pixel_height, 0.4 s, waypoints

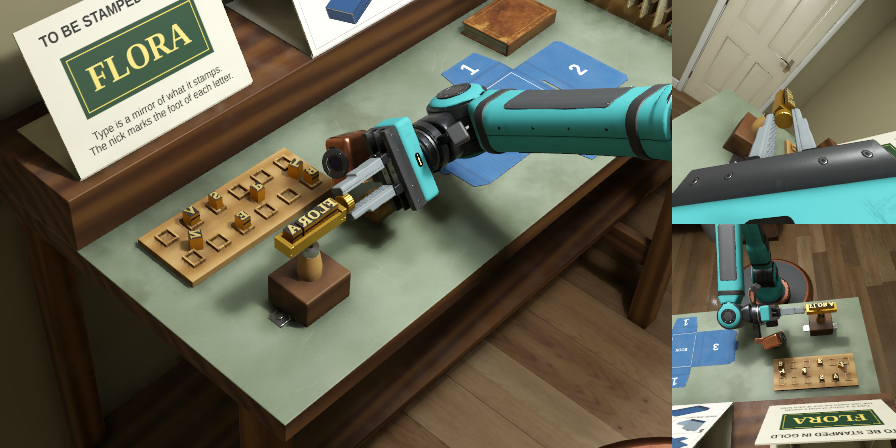R 46 934 1010, -69 0 -72, -41 -82 40, 23. Base. Camera 1059, 2 69 72, 100 -3 0

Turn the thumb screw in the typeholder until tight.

R349199126565500567515 B500500500
